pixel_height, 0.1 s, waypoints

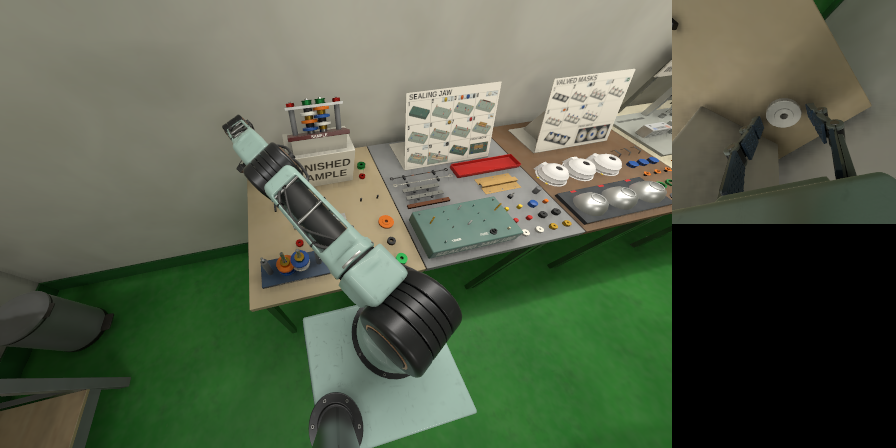R -274 679 721, 11 94 32, -96 1 29, 76. Base. Camera 703, 0 83 56, 100 0 0

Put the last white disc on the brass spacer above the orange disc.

R271172025500500500470 B500500500
